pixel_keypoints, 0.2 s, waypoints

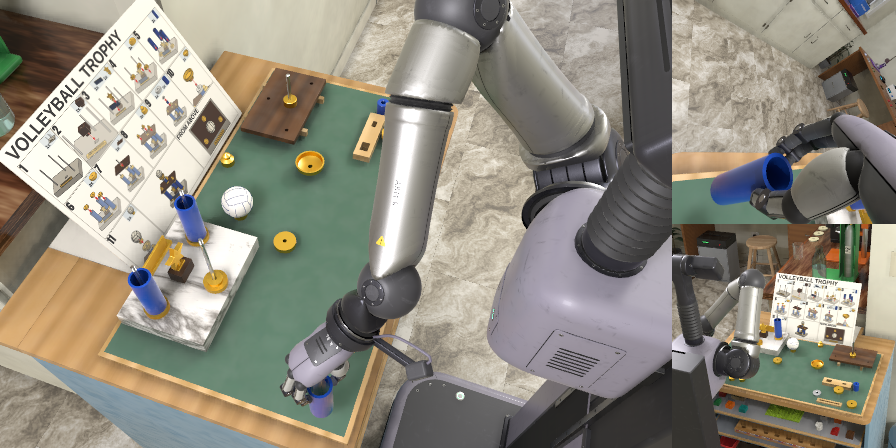R -23 211 732, 1 56 83, -90 36 -24, 27, tips 13 17 105, 20 58 106, 6 57 105, -8 34 49. Base. Camera 866, -1 -56 -83

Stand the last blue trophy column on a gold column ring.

R455638482473689482450704487t501511498i499494499m500495498r500501498 B500500500
